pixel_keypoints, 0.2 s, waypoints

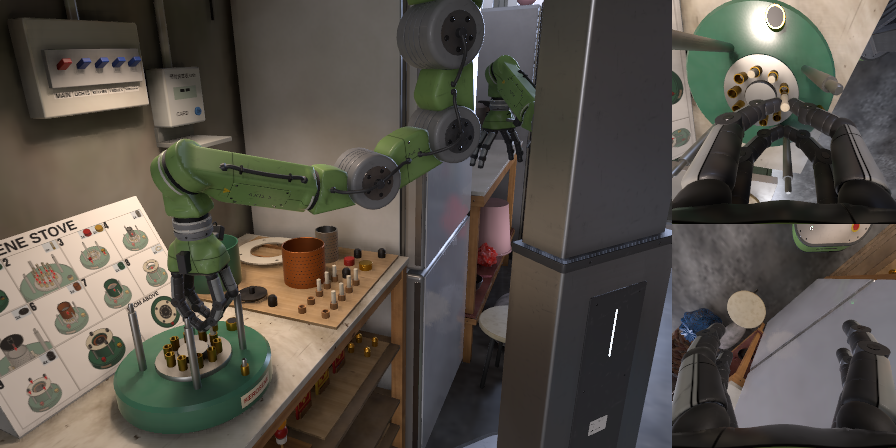R 483 -193 1462, 4 94 32, -91 17 -37, 126, tips 18 -74 147, 18 74 147, -18 74 147, -18 -74 147. L -215 156 814, 5 94 33, 97 3 -23, 3, tips 18 10 145, 18 -9 145, -18 -5 146, -18 5 146. Base. Camera 542, -4 -94 -33

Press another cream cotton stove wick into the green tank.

R661343500677399500639408500 L363550507378648507367647505t500479488i500531481m500533478r500467478 B500500500
